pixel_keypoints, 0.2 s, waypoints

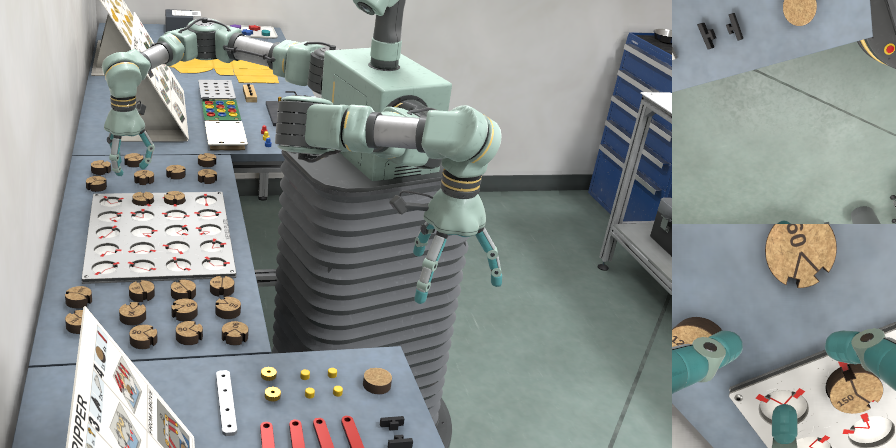R -519 -148 2008, -7 88 47, 72 37 -58, 59, tips 0 -38 146, 32 19 146, -32 19 146. L 176 80 1304, -8 88 47, -44 -46 77, 142, tips 0 82 147, 71 -41 147, -71 -41 147. Base. Camera 932, 8 -88 -47

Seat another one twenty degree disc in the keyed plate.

R277330520273387523286407516t500500501i499500500m500500500 L619474500
